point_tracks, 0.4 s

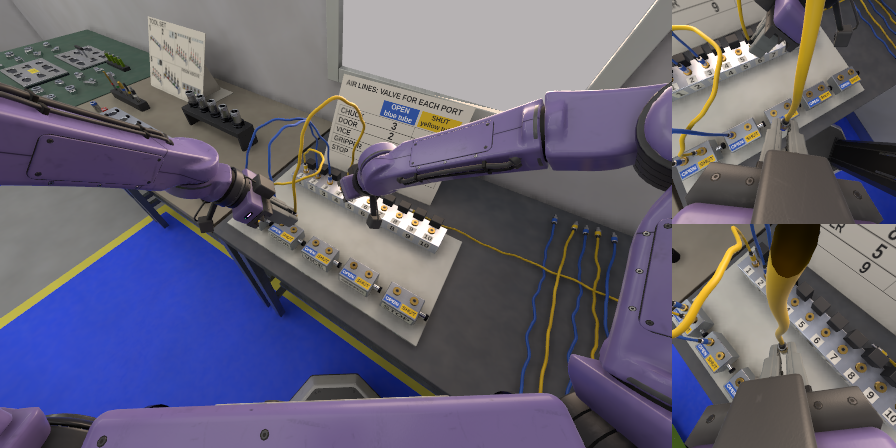R 37 -79 648, -22 8 97, 92 -31 24, 11. L -101 -16 531, 58 33 75, 30 76 -57, 11. Base. Camera 1487, 0 -60 -80
0: (364.9, 181.2, 0.532)
1: (343.8, 194.2, 0.645)
2: (354.7, 190.8, 0.652)
10: (238.9, 191.8, 0.442)
11: (289.1, 221.2, 0.522)
12: (286.3, 210.1, 0.540)
base: (0.000, 0.000, 0.000)

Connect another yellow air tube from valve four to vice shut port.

0: (370.2, 163.2, 0.591)
1: (346.2, 171.8, 0.699)
2: (352.2, 169.3, 0.706)
10: (273.3, 226.1, 0.475)
11: (317.1, 235.5, 0.565)
12: (312.8, 229.2, 0.575)
